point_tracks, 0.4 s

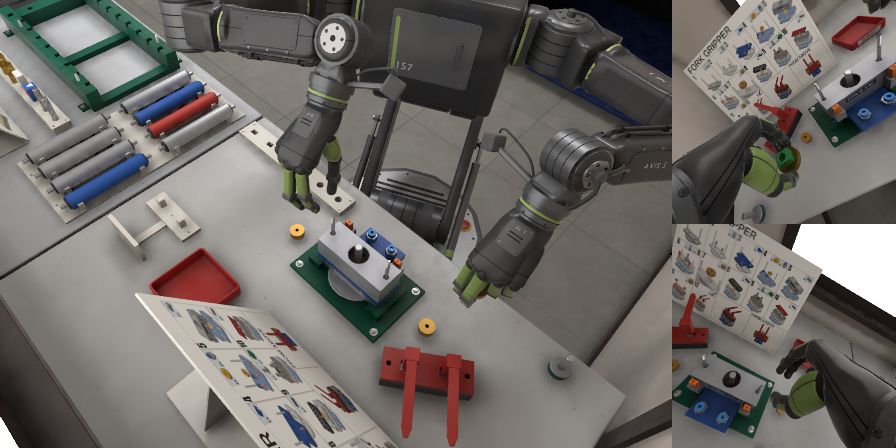R -23 -44 761, 14 69 71, -71 57 -42, 27, tips 15 26 124, 23 67 126, 6 68 125, -10 40 66, -22 39 60. L 209 86 738, -1 57 82, 70 -58 42, 35, tips 15 -21 124, 24 -72 125, 7 -72 125, -10 -42 57, -22 -42 51. Base. Camera 757, 1 -58 -81
0: (304.9, 129.5, 0.676)
1: (330.6, 186.0, 0.771)
2: (308.5, 203.0, 0.751)
3: (0.015, 0.026, 0.124)
4: (0.023, 0.067, 0.126)
5: (0.006, 0.068, 0.125)
6: (-0.010, 0.040, 0.066)
7: (-0.022, 0.039, 0.060)
10: (499.5, 236.4, 0.640)
11: (487.4, 269.8, 0.749)
12: (465.6, 293.2, 0.727)
13: (0.015, -0.021, 0.124)
14: (0.024, -0.072, 0.125)
15: (0.007, -0.072, 0.125)
16: (-0.010, -0.042, 0.057)
17: (-0.022, -0.042, 0.051)
base: (0.000, 0.000, 0.000)

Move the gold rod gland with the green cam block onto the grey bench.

0: (338.9, 149.9, 0.653)
1: (353.9, 201.5, 0.755)
2: (331.9, 219.1, 0.735)
3: (0.015, 0.025, 0.124)
5: (0.006, 0.067, 0.125)
7: (-0.021, 0.039, 0.060)
10: (515.4, 262.1, 0.670)
11: (499.1, 293.7, 0.776)
12: (484.1, 310.6, 0.759)
13: (0.017, -0.036, 0.121)
14: (0.023, -0.065, 0.124)
15: (0.006, -0.065, 0.123)
17: (-0.021, -0.041, 0.052)
